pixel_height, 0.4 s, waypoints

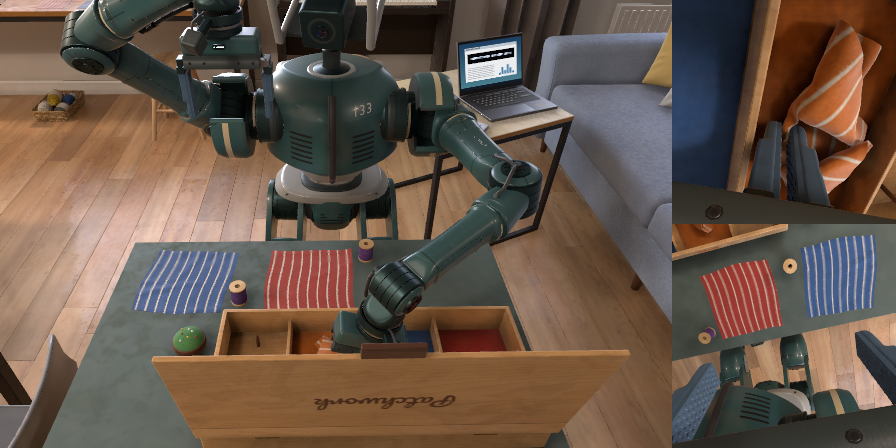R -167 354 745, 0 100 0, -100 0 -2, 110. L 23 717 509, -31 95 -1, -95 -31 -1, 7. Base. Camera 746, 0 62 79, 100 0 0

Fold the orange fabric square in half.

R230108392 L344370035500500495517 B500500500
